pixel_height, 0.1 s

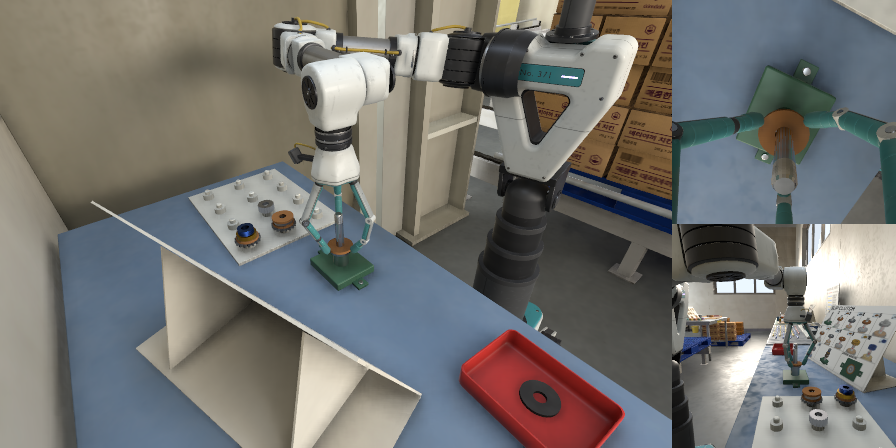R -16 426 551, 0 100 0, 86 0 50, 44, tips 0 -28 198, 24 14 199, -25 14 199. Base. Camera 490, -3 57 82, 100 6 0

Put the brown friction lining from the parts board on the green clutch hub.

R339242065500500500501t500499500i500501500m500500500 B500500500
